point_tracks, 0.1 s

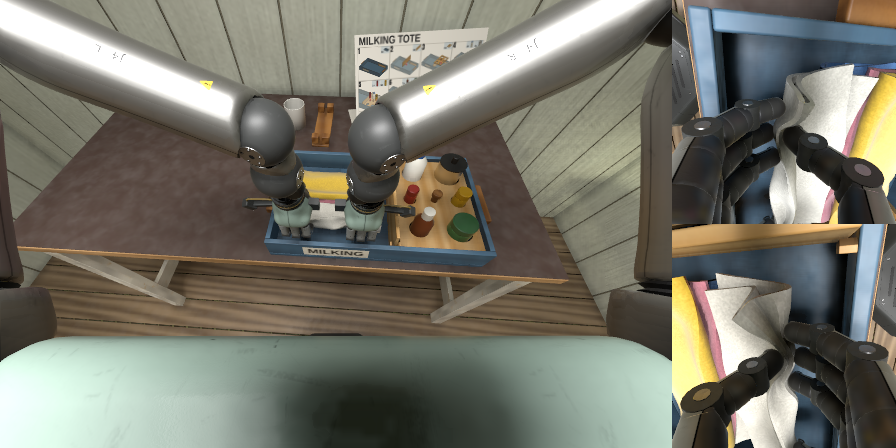R 57 1 570, 2 30 95, -6 95 -30, 7, tips 0 -10 143, 23 9 146, 0 15 147, -23 9 145. L -84 -6 574, 1 30 95, 6 -95 30, 5, tips 0 8 144, 23 -8 146, 0 -15 148, -23 -8 146. Base. Head 0 58. Camera 1368, 0 -53 -85
0: (363.8, 204.6, 0.455)
1: (359.0, 218.2, 0.574)
2: (358.7, 228.7, 0.566)
3: (0.000, -0.010, 0.143)
4: (0.023, 0.009, 0.146)
5: (0.000, 0.015, 0.147)
6: (-0.023, 0.009, 0.145)
10: (290.9, 201.1, 0.460)
11: (300.7, 215.6, 0.578)
12: (299.6, 225.4, 0.571)
13: (0.000, 0.008, 0.144)
14: (0.023, -0.008, 0.146)
15: (0.000, -0.015, 0.148)
16: (-0.023, -0.008, 0.146)
base: (0.000, 0.000, 0.000)
head: (-0.001, 1.014)

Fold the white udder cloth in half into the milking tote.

0: (364.7, 204.9, 0.454)
1: (359.7, 217.4, 0.573)
2: (359.4, 230.1, 0.564)
3: (0.000, -0.018, 0.145)
4: (0.023, 0.015, 0.147)
6: (-0.023, 0.014, 0.147)
10: (290.6, 201.1, 0.458)
11: (300.6, 214.9, 0.577)
12: (299.3, 226.2, 0.568)
13: (0.000, 0.016, 0.145)
14: (0.023, -0.013, 0.147)
15: (0.000, -0.012, 0.147)
16: (-0.023, -0.013, 0.147)
